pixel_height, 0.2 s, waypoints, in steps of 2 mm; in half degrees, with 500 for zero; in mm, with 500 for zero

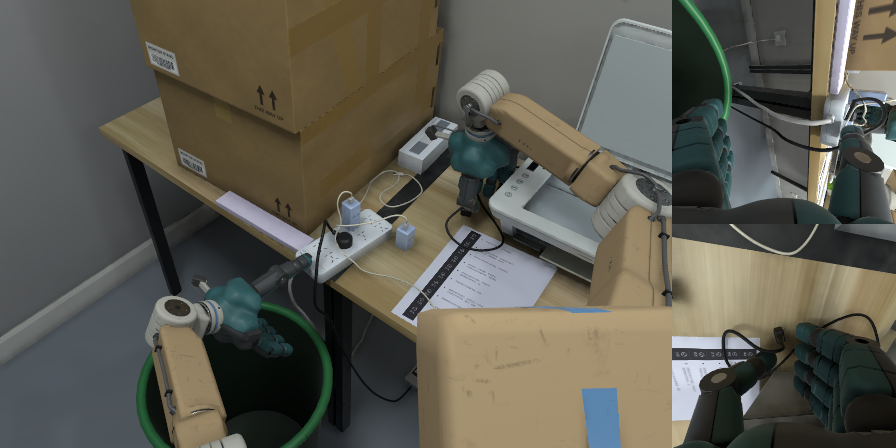R 299 815 933, 14 99 10, 52 -16 84, 24, tips 0 -24 179, 43 26 183, 14 26 183, -14 26 183, -43 26 183. L -112 916 724, 65 50 57, 37 -86 34, 156, tips 0 97 180, 43 -93 183, 14 -93 183, -14 -93 183, -43 -93 183. Camera 1632, -1 69 72, 100 1 0

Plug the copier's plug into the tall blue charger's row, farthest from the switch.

R475200400501505500503t500496501i500500501m500500501r500500501l500500501 L284301357500500500500
